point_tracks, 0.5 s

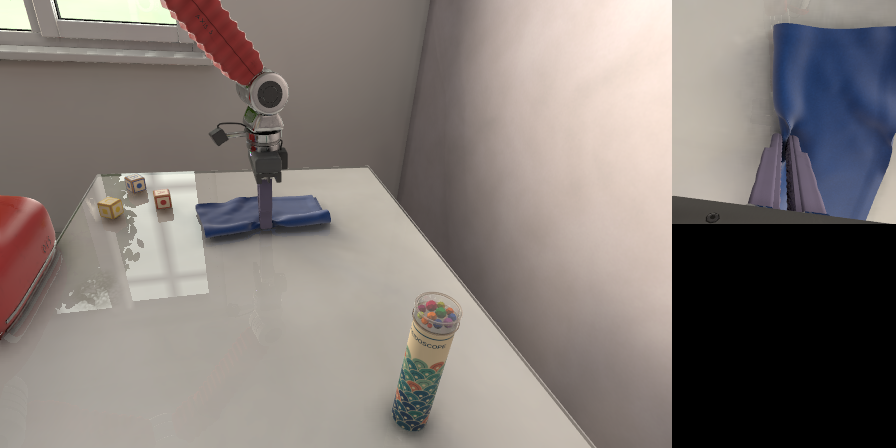R -151 -7 848, -7 85 51, -30 -51 81, 7. Camera 455, 7 -86 -51
0: (263.0, 167.8, 0.787)
1: (265.4, 222.9, 0.838)
2: (263.5, 216.6, 0.859)

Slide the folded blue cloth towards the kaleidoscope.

0: (270.0, 169.8, 0.767)
1: (271.9, 226.1, 0.818)
2: (269.6, 219.7, 0.839)
